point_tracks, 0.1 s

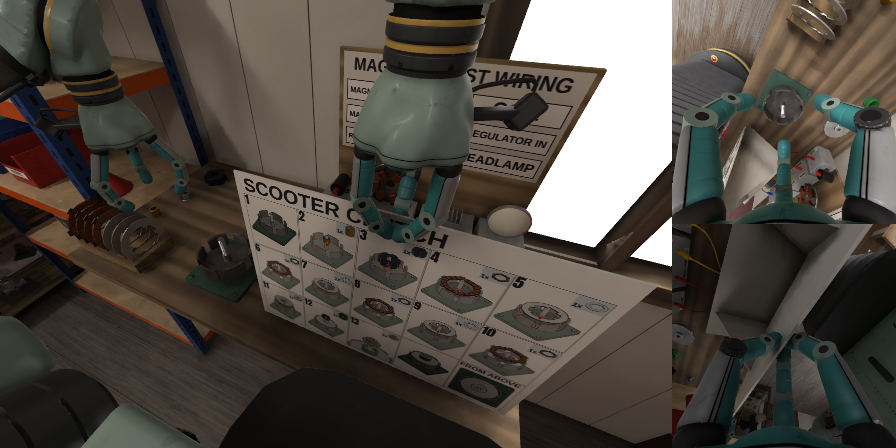R 62 3 293, 0 75 66, -40 61 -68, 0, tips 0 -11 146, 4 2 146, -5 2 145. L -319 -61 486, 1 74 67, -60 -53 60, 74, tips 0 45 146, 39 -23 147, -39 -22 147. Base. Head 23 42. Camera 506, 0 -74 -67
0: (416.6, 108.6, 0.213)
1: (396.9, 220.3, 0.299)
2: (391.9, 232.2, 0.286)
3: (0.000, -0.011, 0.146)
4: (0.004, 0.002, 0.146)
5: (-0.005, 0.002, 0.145)
10: (112.3, 118.5, 0.405)
11: (144.7, 175.6, 0.514)
12: (155.8, 200.7, 0.458)
13: (0.000, 0.045, 0.146)
14: (0.039, -0.023, 0.147)
15: (-0.039, -0.022, 0.147)
base: (0.000, 0.000, 0.000)
head: (0.395, 0.728)

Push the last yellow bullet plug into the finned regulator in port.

0: (387.3, 112.6, 0.223)
1: (380.4, 210.3, 0.321)
2: (364.8, 241.1, 0.285)
3: (0.000, 0.015, 0.129)
4: (-0.027, -0.016, 0.116)
5: (0.026, -0.015, 0.116)
10: (103.7, 116.2, 0.403)
11: (137.3, 174.3, 0.511)
12: (147.6, 199.1, 0.455)
head: (0.393, 0.727)
